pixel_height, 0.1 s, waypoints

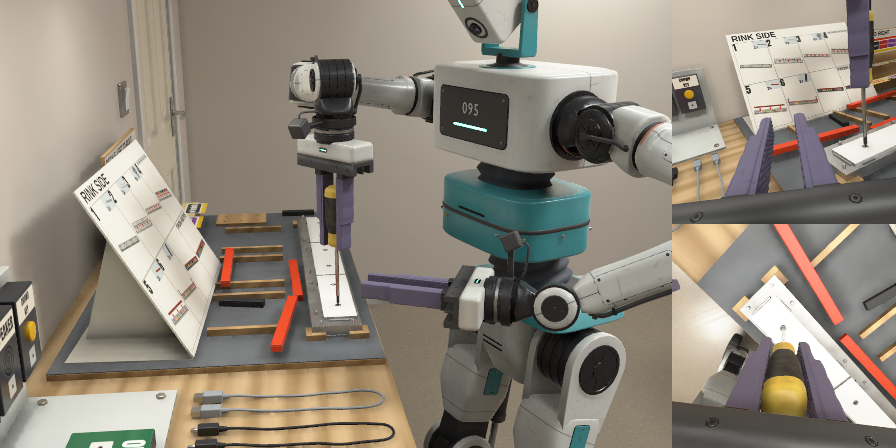R -6 377 1193, 0 100 0, -69 0 73, 29. L 49 401 1045, -94 0 34, 34 0 94, 24. Base. Camera 531, 0 28 96, 100 1 0

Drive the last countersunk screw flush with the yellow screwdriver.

R336239155500411500490 L372285130500500500500 B500500500
